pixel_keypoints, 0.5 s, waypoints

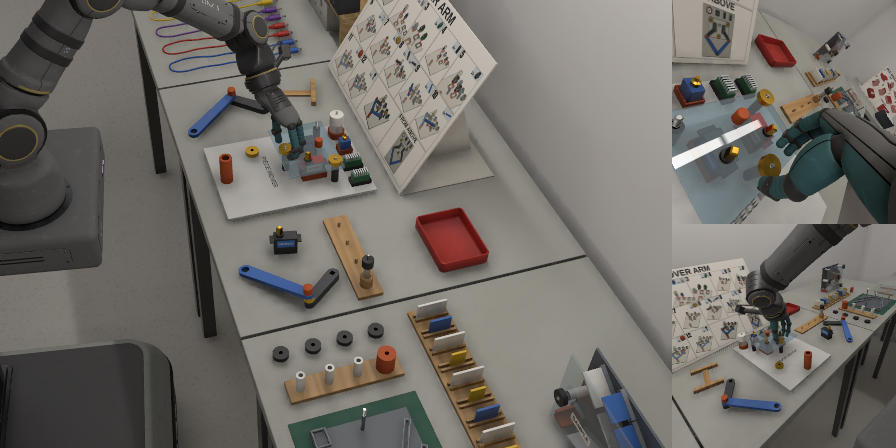R -90 -143 1646, -4 71 71, 60 58 -55, 37, tips 13 15 104, 18 64 105, 3 64 105. Camera 1134, 4 -71 -71

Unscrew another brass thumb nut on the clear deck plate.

R450308503442375502458398504t500500500i500501500m500500500
